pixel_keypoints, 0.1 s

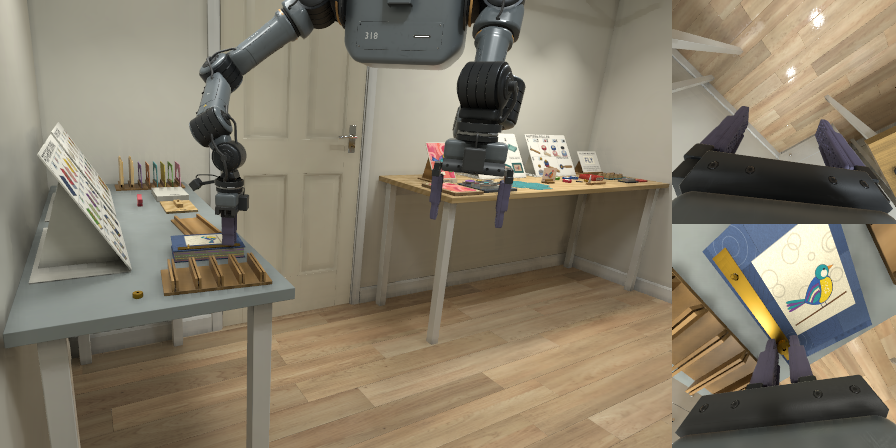R -269 37 1112, -6 96 27, -2 -27 96, 18. L 218 -15 740, -6 96 27, 95 14 -28, 94. Base. Camera 397, 6 -96 -27

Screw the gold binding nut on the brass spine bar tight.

R393451500391522508396519492 L638378500 B500500500
